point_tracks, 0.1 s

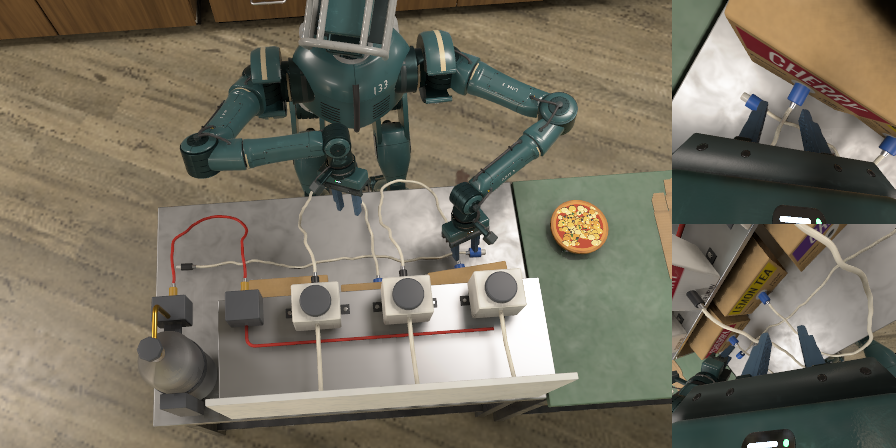R 31 -40 1671, 15 69 71, -87 -26 42, 37. L 335 71 1793, 13 63 76, -90 39 -17, 44. Base. Camera 1804, -2 -35 -94
0: (341.0, 169.4, 1.585)
1: (358.4, 209.2, 1.659)
2: (337.6, 203.4, 1.683)
10: (464.6, 220.9, 1.702)
11: (453.3, 255.3, 1.788)
12: (474.9, 245.3, 1.799)
base: (0.000, 0.000, 0.000)

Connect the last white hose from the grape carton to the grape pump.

0: (326.4, 160.1, 1.606)
1: (339.0, 200.9, 1.683)
2: (320.1, 191.8, 1.707)
10: (463.9, 219.3, 1.698)
11: (455.2, 254.1, 1.784)
12: (475.5, 241.8, 1.797)
